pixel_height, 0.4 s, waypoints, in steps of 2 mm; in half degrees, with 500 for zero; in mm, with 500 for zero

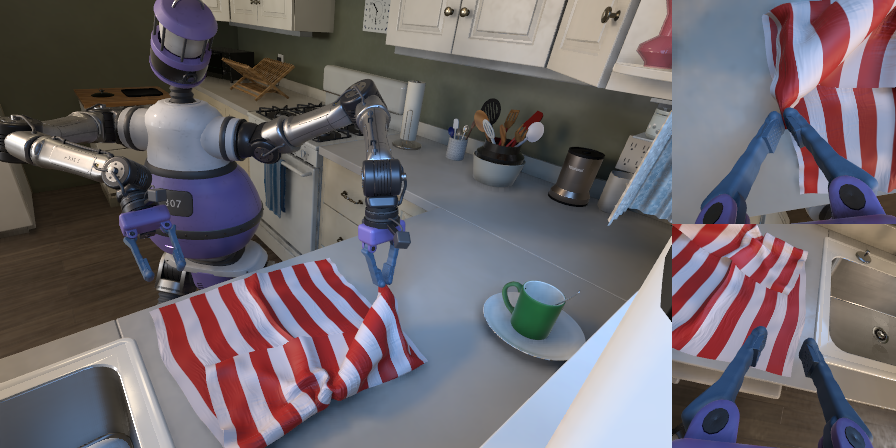R -302 447 586, 50 62 -61, -77 0 -63, 42. L 127 461 606, 12 98 -18, -83 0 -56, 2. Camera 1471, 3 49 87, 100 -7 0

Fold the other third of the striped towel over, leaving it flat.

R163266512500500500500 L376289484503498502503
